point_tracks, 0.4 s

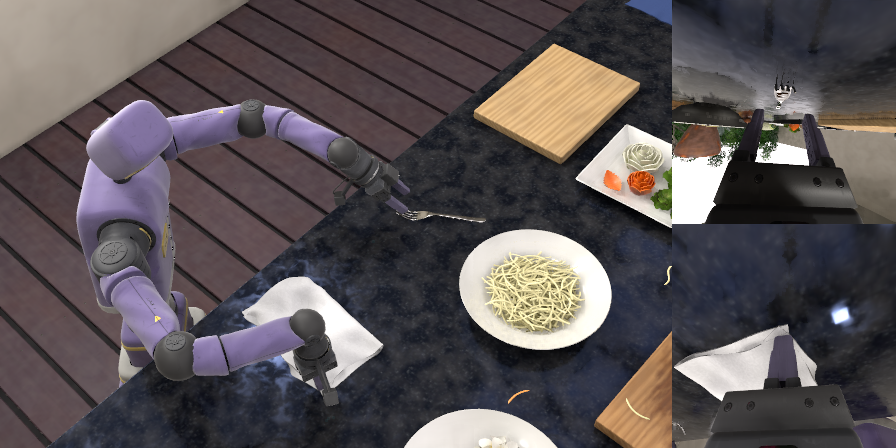R -29 298 1633, 12 67 73, -89 40 -22, 0. L 143 -54 1875, 72 52 46, 13 -75 64, 45. Camera 1440, -6 -65 -75
0: (310.8, 345.4, 1.545)
1: (324.4, 379.3, 1.635)
2: (314.9, 383.9, 1.630)
10: (362.1, 167.5, 1.820)
11: (402.7, 187.0, 1.896)
12: (400.2, 208.9, 1.854)

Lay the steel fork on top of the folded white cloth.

0: (310.8, 345.6, 1.545)
1: (324.4, 379.5, 1.636)
2: (314.9, 384.1, 1.631)
10: (367.4, 179.3, 1.840)
11: (408.0, 197.9, 1.914)
12: (405.7, 219.8, 1.873)
